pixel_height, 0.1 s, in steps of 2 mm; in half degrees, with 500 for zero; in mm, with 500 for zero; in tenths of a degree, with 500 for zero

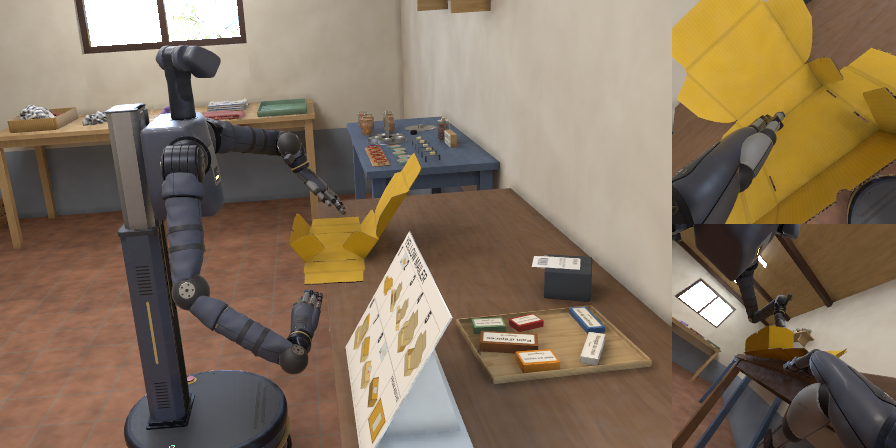R -134 826 1742, 16 43 89, 7 -90 42, 96, tips 15 -12 123, 21 101 126, 4 106 125, -13 107 122, -28 105 102. L -118 629 2094, -23 97 -4, -97 -23 8, 28, tips 56 -104 74, 27 -144 97, 5 -150 106, -18 -145 97, -40 -123 85. Base. Camera 1517, -2 31 95, 100 6 0

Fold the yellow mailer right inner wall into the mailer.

R306313346501500500500t500501500i500504498m500501500r500501500l500500500 L309211444502492503499i500500500m500497496r500499500l500500500 B500500500
